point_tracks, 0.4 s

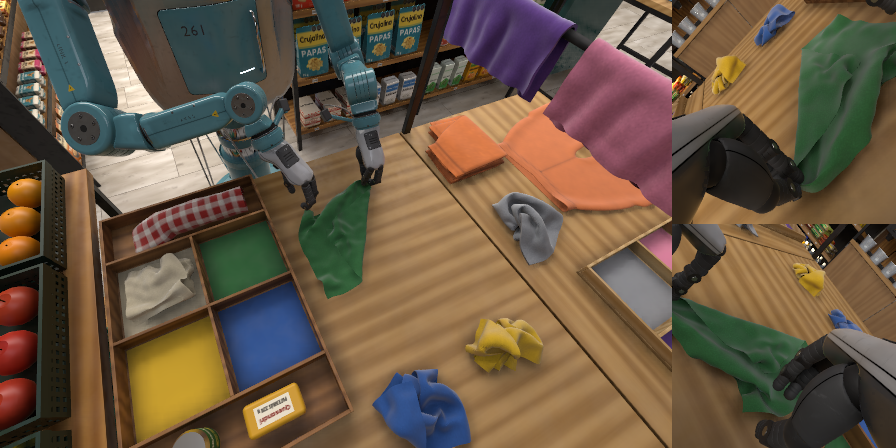R -84 -66 688, -4 53 85, 74 59 -33, 33, tips 15 23 124, 21 71 125, 4 72 125. L 77 -114 782, -4 54 84, -42 -78 47, 0, tips 12 -40 124, 21 -48 125, 5 -49 124. Base. Camera 1379, 4 -53 -85
0: (294.6, 156.1, 0.586)
1: (290.2, 187.5, 0.697)
2: (306.7, 200.5, 0.679)
3: (0.015, 0.023, 0.124)
4: (0.021, 0.071, 0.125)
5: (0.004, 0.072, 0.125)
10: (371.1, 143.9, 0.681)
11: (362.8, 176.2, 0.787)
12: (366.4, 181.7, 0.777)
13: (0.012, -0.040, 0.124)
14: (0.021, -0.048, 0.125)
15: (0.005, -0.049, 0.124)
base: (0.000, 0.000, 0.000)

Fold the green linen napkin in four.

0: (297.2, 160.8, 0.602)
1: (293.5, 190.2, 0.714)
2: (308.1, 204.2, 0.694)
3: (0.015, 0.022, 0.124)
10: (371.1, 143.8, 0.681)
11: (362.9, 176.1, 0.787)
12: (366.4, 181.6, 0.777)
13: (0.019, -0.066, 0.113)
14: (0.019, -0.031, 0.117)
15: (0.005, -0.042, 0.121)
